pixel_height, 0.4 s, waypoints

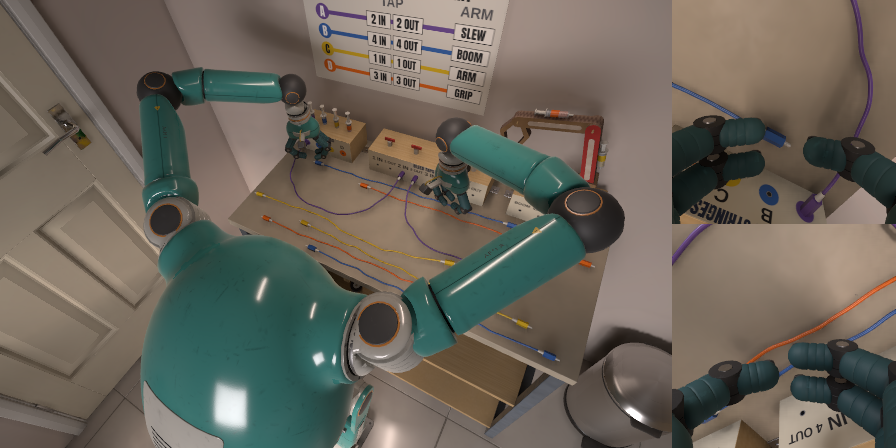R 195 759 611, 9 99 5, -48 0 88, 6, tips 0 -12 129, 12 11 130, -12 11 131. L -166 761 833, 3 100 5, -100 3 3, 23, tips 0 20 130, 12 -19 131, -12 -19 130. Base. Camera 826, -10 79 60, 99 12 0

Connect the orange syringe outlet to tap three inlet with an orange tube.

R507224066504545504500t500499500i500500500m500500500 L327162066499450497499t500500500i500500500m500500500 B500500500
